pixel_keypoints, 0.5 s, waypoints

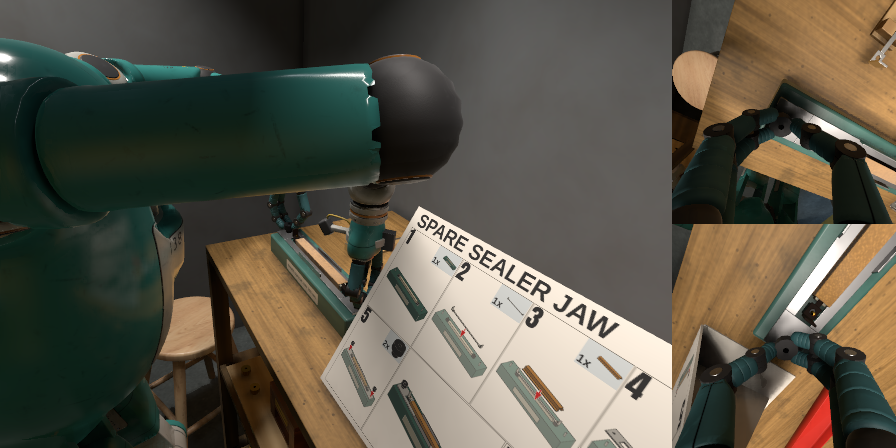R 43 124 710, -5 91 42, 38 -37 85, 13, tips 0 -15 144, 12 15 145, -12 14 145. L -106 -1 959, -5 90 42, 82 28 -50, 13, tips 0 14 144, 12 -14 145, -12 -16 146. Base. Camera 486, 5 -91 -42

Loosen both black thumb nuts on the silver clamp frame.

R532507498522607502529595494t500499500i500500500m500500500 L454420497457497497449492496t500501500i500500500m500500500 B500500500
